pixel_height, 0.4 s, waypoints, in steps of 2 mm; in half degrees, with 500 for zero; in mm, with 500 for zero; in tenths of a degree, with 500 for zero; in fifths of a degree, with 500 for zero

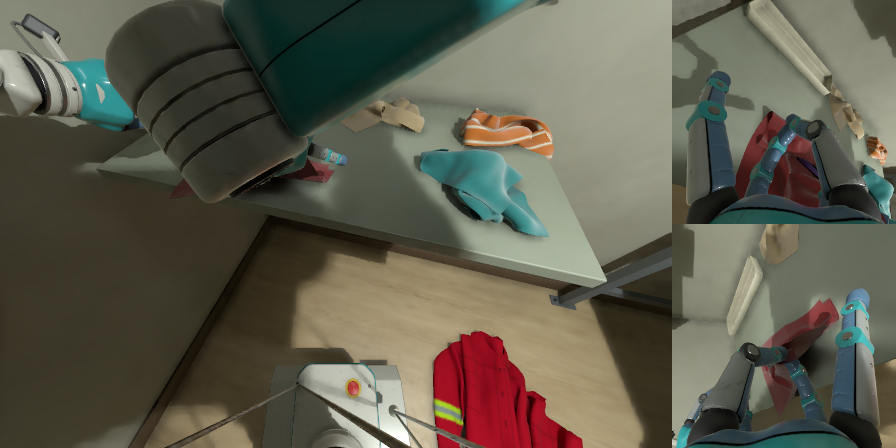R -70 180 293, -5 56 82, -34 77 -55, 0, tips 0 -4 119, 83 0 119, 0 7 121, -81 0 120. L -283 177 390, 31 52 80, 18 -86 48, 0, tips 0 12 126, 75 0 122, 0 8 114, -75 0 122. Base. Head 0 52. Camera 1054, 0 79 61, 100 0 0

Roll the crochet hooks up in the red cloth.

R295126441498499491500t500519484i502500498m500468469r496500497 L178095442496502502500t500464472i499500500m500520479r501500500 B500500500 E499500
